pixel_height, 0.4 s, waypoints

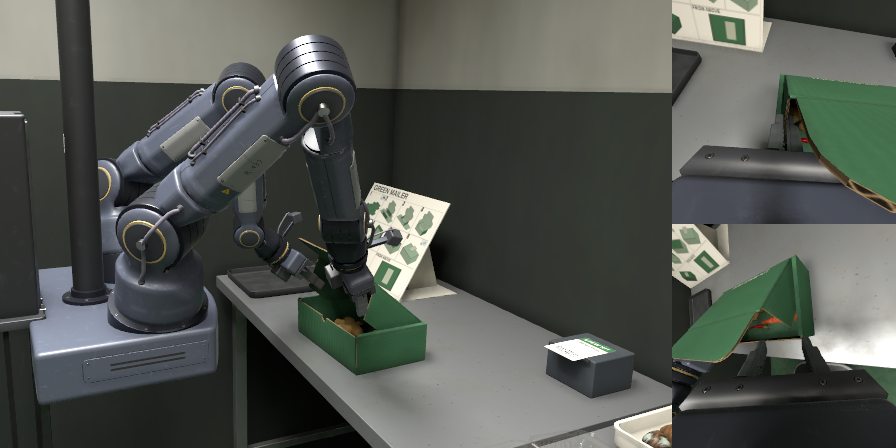R 47 391 1174, 13 79 60, 41 51 -76, 50. L -33 441 1431, 67 64 37, 49 -1 -87, 2. Base. Camera 559, 0 20 98, 100 -2 0

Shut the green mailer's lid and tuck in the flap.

R358293177505500507500 L317282118499500500498 B501501500
